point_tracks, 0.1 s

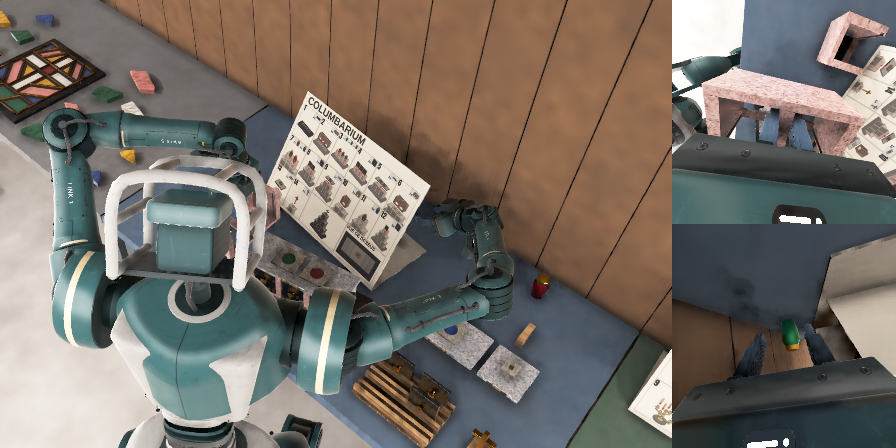R 237 -24 1697, -51 -9 86, -79 45 -42, 53. L -215 -32 1465, -4 65 75, 62 -57 53, 14. Base. Camera 1308, 4 -65 -75
0: (460.2, 217.5, 1.595)
1: (438.9, 207.3, 1.713)
2: (418.0, 219.9, 1.682)
10: (232.5, 169.0, 1.374)
11: (241.9, 203.9, 1.474)
12: (231.0, 212.6, 1.456)
base: (0.000, 0.000, 0.000)

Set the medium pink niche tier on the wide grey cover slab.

0: (460.2, 217.6, 1.594)
1: (439.0, 207.3, 1.712)
2: (418.0, 220.0, 1.682)
10: (239.1, 171.3, 1.366)
11: (246.6, 208.4, 1.462)
12: (239.3, 212.9, 1.452)
